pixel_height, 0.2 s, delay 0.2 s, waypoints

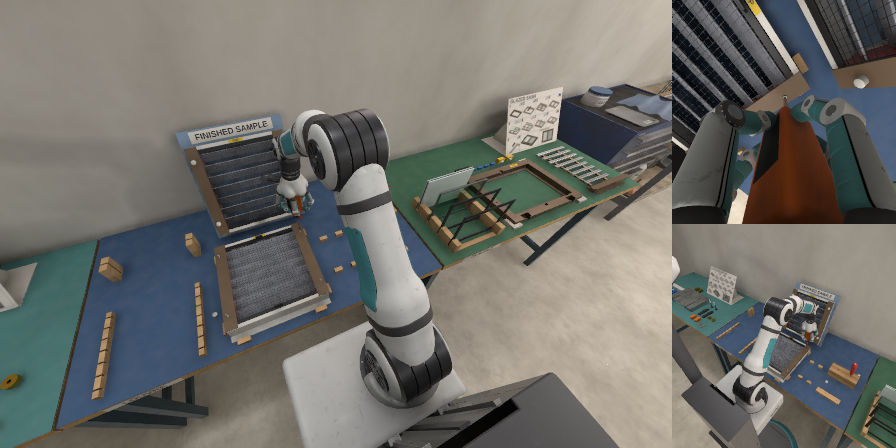R -146 657 630, -2 100 -1, 92 2 40, 41, tips 0 -26 145, 28 -14 146, 21 22 145, -10 28 144, -21 -1 144. Base. Camera 845, 0 76 64, 100 0 0

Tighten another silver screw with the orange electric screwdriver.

R295208185500500499486t500523487i464516477m478477481r512471483l529503481 B500499500
